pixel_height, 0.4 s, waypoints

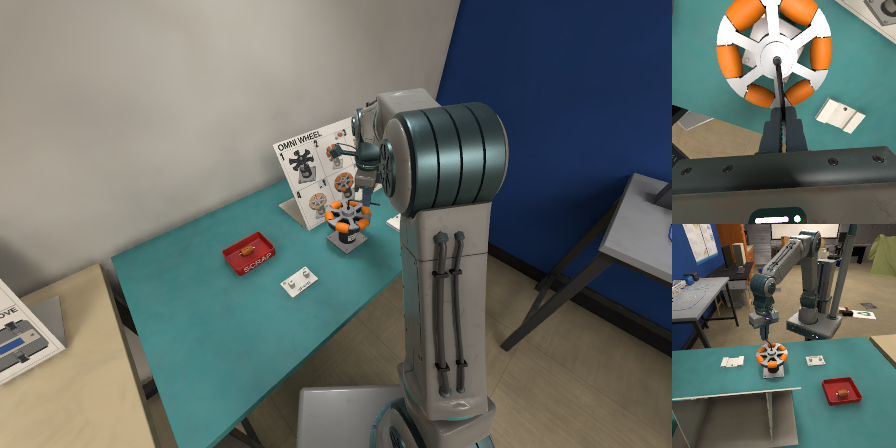R 87 447 574, 5 100 6, 28 -8 96, 4. Base. Head -2 43. Camera 621, 0 68 73, 100 0 0

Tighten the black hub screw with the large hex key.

R357208172496561503496 B500500499 E500500
